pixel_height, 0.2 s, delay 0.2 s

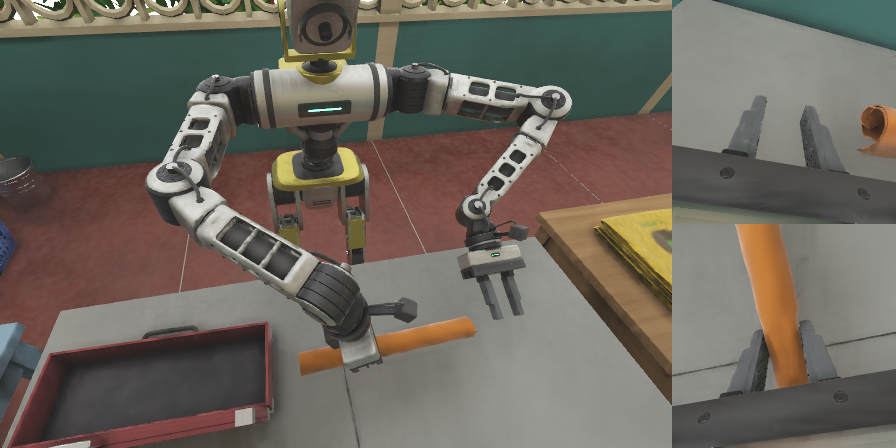R 69 533 187, 35 94 2, 20 -5 -98, 30. L 339 542 260, 19 39 -90, -98 0 -20, 34. Base. Camera 646, 1 75 66, 100 -2 0

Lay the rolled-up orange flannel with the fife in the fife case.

R345330115500501500490 L506310105 B500500500
